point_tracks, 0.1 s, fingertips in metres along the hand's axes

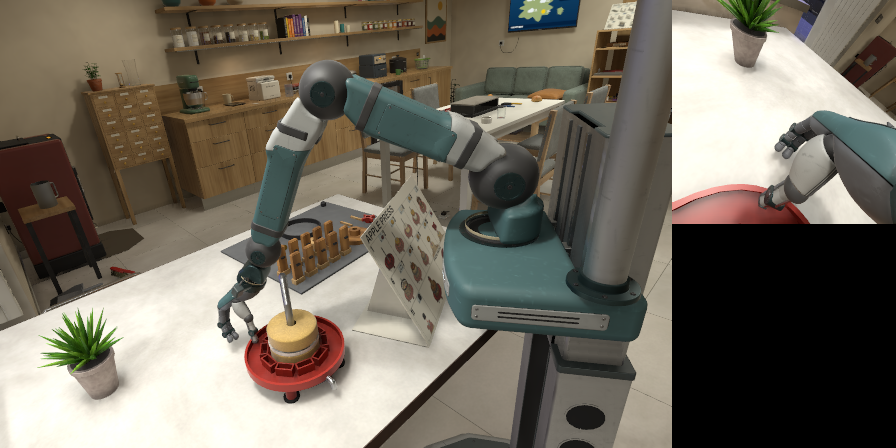R -227 263 934, 15 98 16, -84 4 55, 52, tips 11 1 124, 24 69 125, 6 68 126. Base. Camera 656, -9 -90 -42
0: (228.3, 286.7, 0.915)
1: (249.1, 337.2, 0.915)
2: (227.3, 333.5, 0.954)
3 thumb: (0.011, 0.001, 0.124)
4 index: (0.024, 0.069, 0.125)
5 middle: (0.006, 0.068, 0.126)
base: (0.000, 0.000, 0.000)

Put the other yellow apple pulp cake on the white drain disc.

0: (221.7, 284.9, 0.921)
1: (233.8, 333.9, 0.935)
2: (227.9, 332.8, 0.946)
3 thumb: (0.022, 0.057, 0.112)
4 index: (0.024, 0.068, 0.125)
5 middle: (0.006, 0.068, 0.125)
base: (0.001, 0.000, -0.001)
